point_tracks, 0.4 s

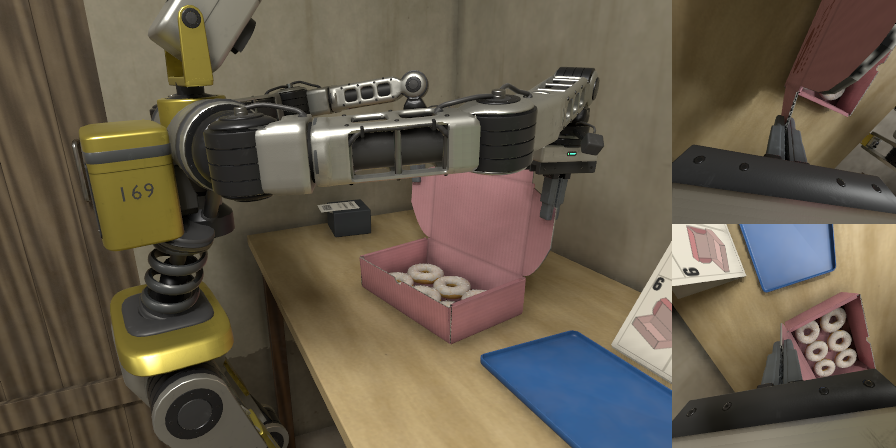R 371 -21 821, -3 94 33, -96 6 -27, 2. L 194 -111 1114, 7 98 19, -75 18 -64, 2. Base. Camera 477, -5 -95 -32
0: (561.8, 142.0, 0.782)
1: (554.0, 210.8, 0.824)
2: (543.2, 211.5, 0.818)
10: (415.1, 124.0, 1.092)
11: (414.2, 176.4, 1.107)
12: (420.1, 175.3, 1.121)
base: (0.000, 0.000, 0.000)

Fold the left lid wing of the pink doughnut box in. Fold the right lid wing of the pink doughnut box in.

0: (553.7, 141.0, 0.779)
1: (547.2, 210.5, 0.819)
2: (535.7, 210.2, 0.818)
10: (411.0, 125.0, 1.080)
11: (412.4, 177.9, 1.097)
12: (415.8, 176.5, 1.114)
